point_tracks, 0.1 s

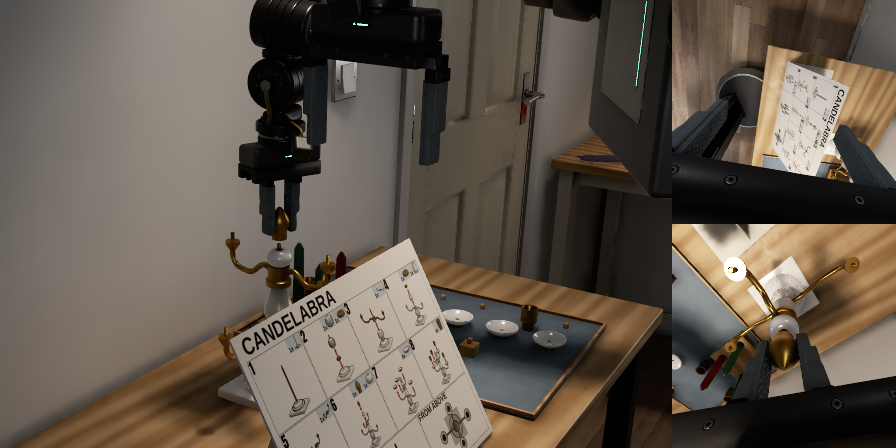R -82 0 1409, -3 95 31, -80 16 -57, 27. L 32 -76 890, -3 95 30, -83 -19 52, 110. Camera 1507, 3 -95 -31
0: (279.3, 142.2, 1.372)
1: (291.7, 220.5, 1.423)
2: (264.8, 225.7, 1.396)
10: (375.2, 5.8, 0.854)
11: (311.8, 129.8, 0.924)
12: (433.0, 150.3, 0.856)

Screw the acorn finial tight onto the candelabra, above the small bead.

0: (279.6, 143.9, 1.373)
1: (289.1, 222.7, 1.420)
2: (267.8, 226.8, 1.399)
10: (375.8, 5.3, 0.855)
11: (312.4, 129.3, 0.925)
12: (433.5, 149.7, 0.857)
